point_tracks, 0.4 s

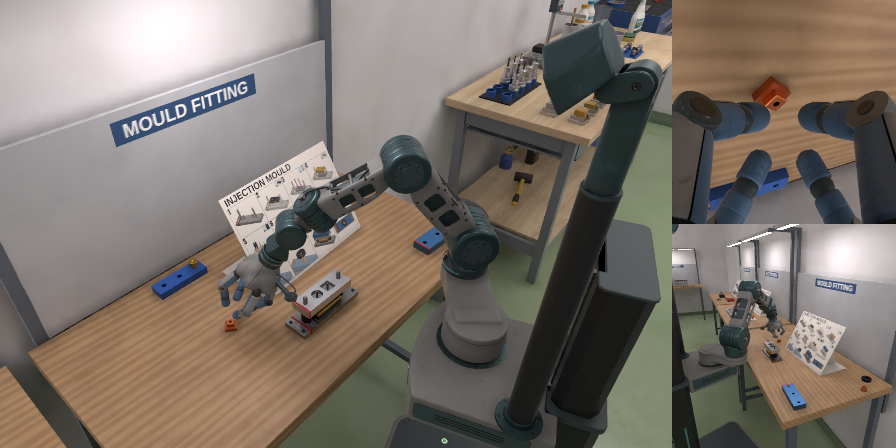R -241 197 1235, -54 71 46, -83 -35 -43, 37, tips 0 -28 158, 28 0 158, 0 28 157, -28 0 157. Base. Camera 1819, -1 -81 -59
0: (260.0, 270.9, 1.180)
1: (247.6, 306.6, 1.247)
2: (226.4, 300.1, 1.222)
3: (0.000, -0.028, 0.158)
4: (0.028, 0.000, 0.158)
5: (0.000, 0.028, 0.157)
6: (-0.028, 0.000, 0.157)
base: (0.000, 0.000, 0.000)

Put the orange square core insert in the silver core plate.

0: (229.2, 276.0, 1.182)
1: (240.5, 311.7, 1.257)
2: (217.2, 312.2, 1.246)
4: (0.028, 0.000, 0.157)
